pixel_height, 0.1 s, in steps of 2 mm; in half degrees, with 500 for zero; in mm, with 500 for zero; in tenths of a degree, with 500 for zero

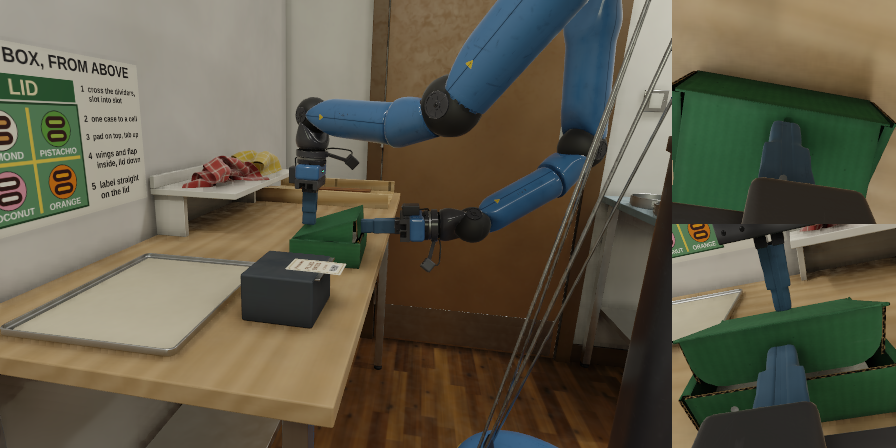R 72 230 905, -99 7 15, 15 0 99, 0. L -54 222 926, -3 100 1, 16 0 99, 0. Base. Camera 1100, 1 24 97, 100 -3 0

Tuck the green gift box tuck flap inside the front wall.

R364225435500500500504 L309222434499500499501 B500500500
